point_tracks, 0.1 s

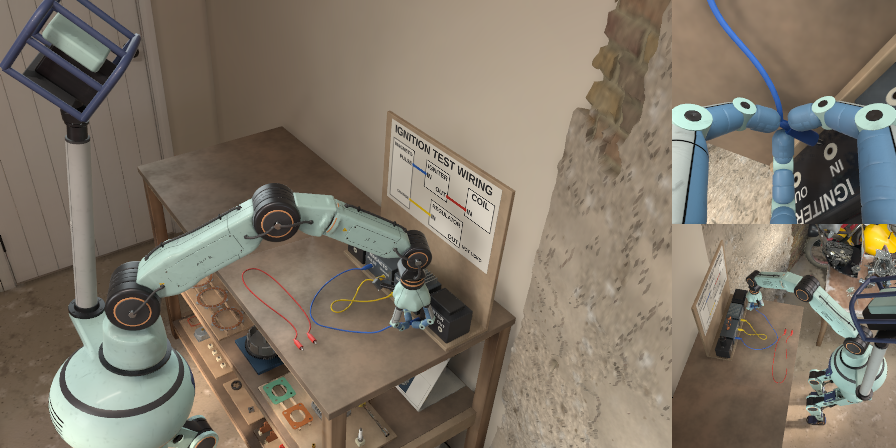R 192 261 1724, 3 79 61, 80 -38 46, 9, tips 0 -12 132, 11 6 133, -12 6 133. Base. Camera 1258, 1 -81 -59
0: (411.1, 290.3, 1.651)
1: (405.1, 326.9, 1.717)
2: (413.7, 321.7, 1.731)
3: (0.000, -0.012, 0.132)
4: (0.011, 0.006, 0.133)
5: (-0.012, 0.006, 0.133)
base: (0.000, 0.000, 0.000)

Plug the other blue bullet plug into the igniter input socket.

0: (411.7, 290.3, 1.651)
1: (407.1, 326.0, 1.719)
2: (412.9, 322.5, 1.728)
3: (0.000, -0.009, 0.130)
4: (0.006, 0.003, 0.130)
5: (-0.006, 0.004, 0.129)
